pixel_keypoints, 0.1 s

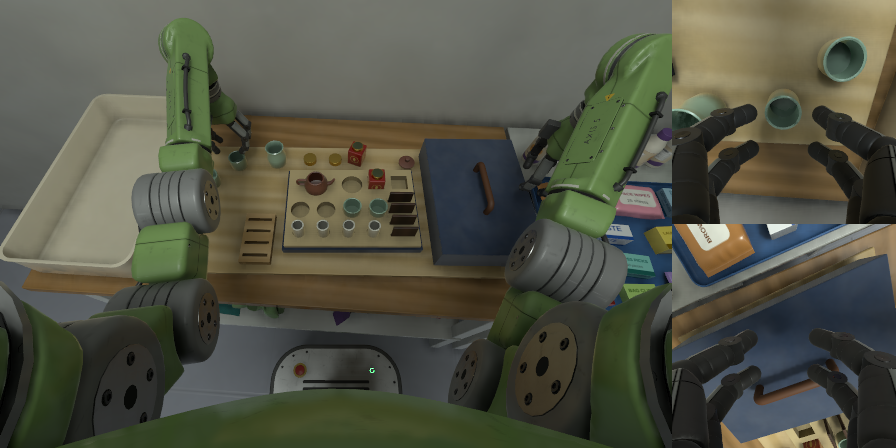R 421 -99 643, 0 47 88, -40 81 -43, 44, tips 18 -30 147, 18 30 147, -18 30 147, -18 -30 147. L -268 -203 772, 1 46 89, -100 0 1, 47, tips 19 32 146, 18 -31 146, -18 -31 147, -18 31 147. Base. Head 0 62. Camera 685, 0 -47 -88

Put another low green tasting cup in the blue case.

R736368501699410502695448498t500500500i500500500m500501500r500501500 L382338540384391534412391534t500500500i500500500m500500500r500500500 B500500500
